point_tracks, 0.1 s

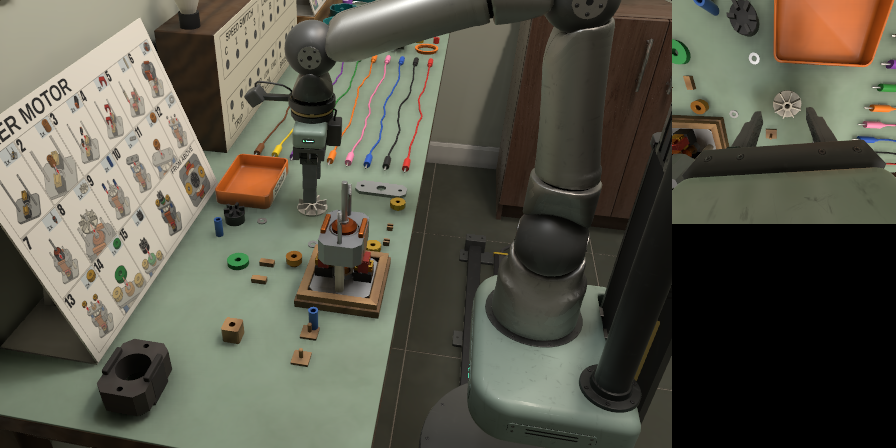R -38 -66 1027, -2 81 59, 7 -58 81, 63. Camera 597, 0 -81 -58
0: (311.1, 114.3, 0.956)
1: (308.6, 196.1, 0.994)
2: (313.6, 168.8, 1.060)

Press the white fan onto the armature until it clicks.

0: (309.4, 118.7, 0.968)
1: (308.3, 199.6, 1.004)
2: (313.1, 172.5, 1.071)
